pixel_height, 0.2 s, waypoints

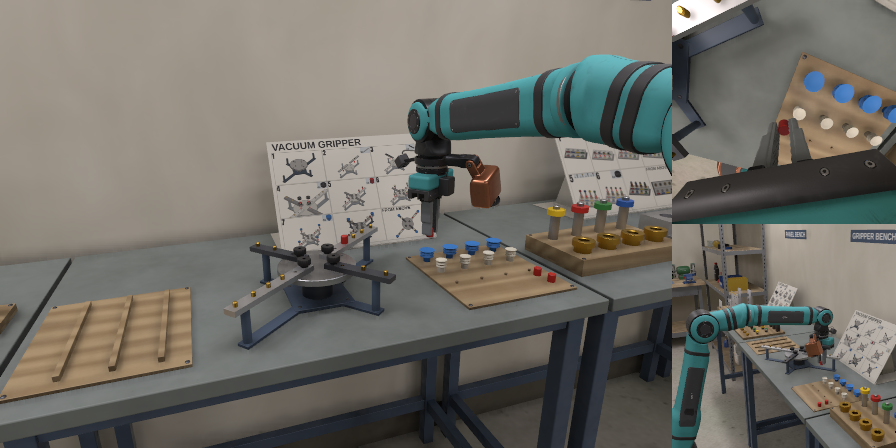R 192 307 918, 1 100 0, 63 0 78, 15. Camera 412, -1 30 95, 100 2 0

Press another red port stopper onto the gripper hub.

R396217119500496501485
